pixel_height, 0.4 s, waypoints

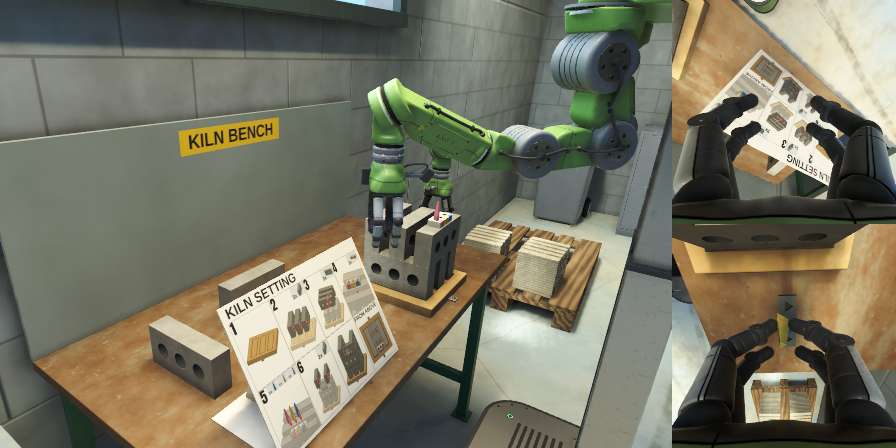R 352 524 1455, -1 100 0, -82 -1 58, 10, tips 18 -13 147, 18 13 147, -18 21 146, -18 -21 147. L 103 337 843, 0 100 0, 3 0 -100, 57, tips 19 36 146, 18 -37 147, -18 -36 147, -18 36 147. Base. Camera 681, 1 35 94, 100 -3 0

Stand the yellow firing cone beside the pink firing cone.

R444193279500497502490t501503499i500496499m500500500 L382233344500500500499i500500500m500500500r500499499 B500500500
